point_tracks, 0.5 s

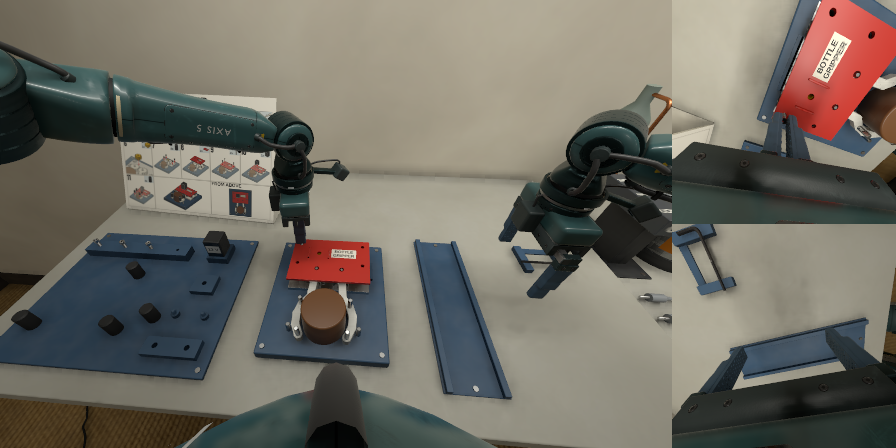R 311 62 442, 0 74 67, -9 66 -74, 110. L -72 23 539, 0 74 67, 9 66 -74, 8. Base. Head 0 42. Camera 1279, 0 -74 -67
0: (560.7, 202.8, 0.362)
1: (504.9, 232.9, 0.490)
2: (538.4, 293.0, 0.394)
10: (293.6, 184.6, 0.458)
11: (299.6, 238.8, 0.528)
12: (299.6, 229.4, 0.549)
base: (0.000, 0.000, 0.000)
head: (0.001, 0.733)

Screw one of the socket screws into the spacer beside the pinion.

0: (560.9, 202.7, 0.362)
1: (505.0, 232.8, 0.490)
2: (538.5, 292.9, 0.394)
10: (294.1, 188.2, 0.463)
11: (297.4, 239.8, 0.536)
12: (302.4, 233.5, 0.550)
head: (-0.002, 0.733)
